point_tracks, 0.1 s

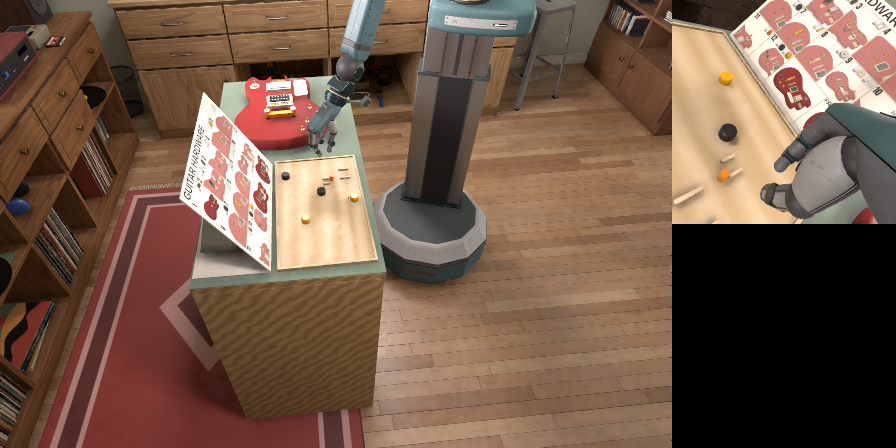R -34 -214 1290, 8 75 65, -85 40 -36, 7, tips 15 31 124, 15 62 125, 6 44 75. Base. Camera 1728, -2 -69 -72
0: (319.3, 111.5, 1.211)
1: (327.4, 147.8, 1.295)
2: (319.3, 151.0, 1.285)
3: (0.015, 0.031, 0.124)
4: (0.015, 0.062, 0.125)
5: (0.006, 0.044, 0.075)
base: (0.000, 0.000, 0.000)

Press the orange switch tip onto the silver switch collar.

0: (324.8, 124.4, 1.214)
1: (332.7, 159.6, 1.298)
2: (324.8, 163.1, 1.287)
4: (0.015, 0.063, 0.125)
5: (0.006, 0.043, 0.075)
